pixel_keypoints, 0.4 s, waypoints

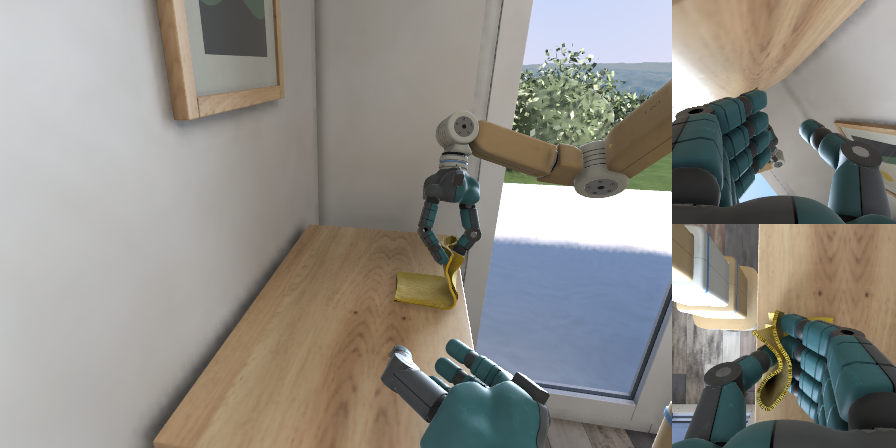R 234 61 843, -11 99 -3, -98 -10 17, 0, tips 0 -17 182, 43 7 184, 14 7 184, -14 7 184, -43 7 184. L 113 189 497, -24 -16 96, -83 -48 -29, 40, tips 0 35 181, 43 -31 184, 14 -31 184, -14 -31 184, -43 -31 184. Camera 1423, 0 -93 -38

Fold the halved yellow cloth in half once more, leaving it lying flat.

R602460504606543503596542503t500511496i500497499m500497499r500497499l500497499 L645815500569705498607732501t500500500i500500500m500500500r500500500l500500500
